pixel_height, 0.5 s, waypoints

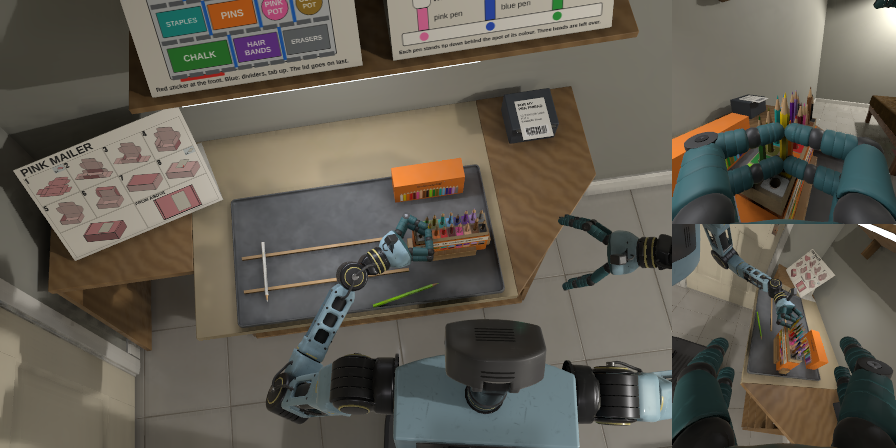R 327 1411 505, -87 45 20, -5 -49 87, 112, tips 19 -66 131, 19 66 131, -19 66 131, -19 -66 131. L 63 1584 638, 86 2 51, 51 0 -86, 0, tips 19 8 108, 19 -7 108, -19 -8 108, -19 7 108. Base. Camera 1729, -10 92 38, 99 10 0

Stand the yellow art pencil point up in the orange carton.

R569251318i500500500m500500500r500500499 L431228146500500500505t500502500i500496500m500498500r500504500 B500500500
